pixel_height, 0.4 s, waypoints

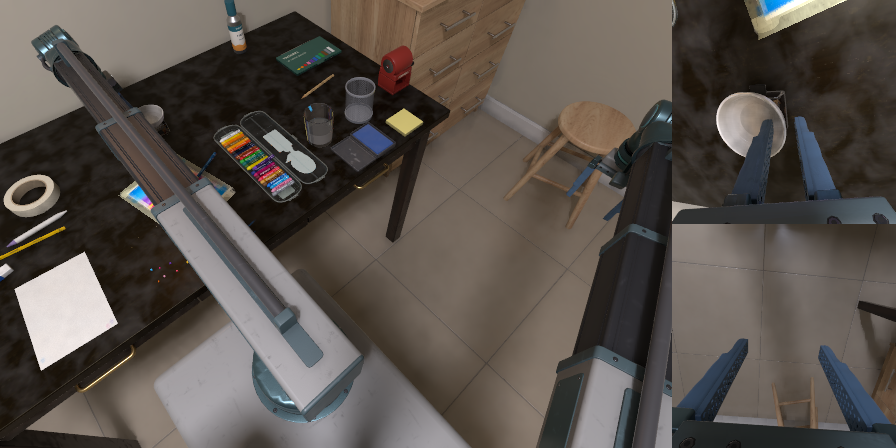R 584 686 497, 0 100 0, -67 0 75, 80. L -541 681 759, 17 98 15, -73 22 -65, 24. Camera 744, 0 84 54, 100 0 0

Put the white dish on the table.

R590202057500500500500 L132121062500500500490
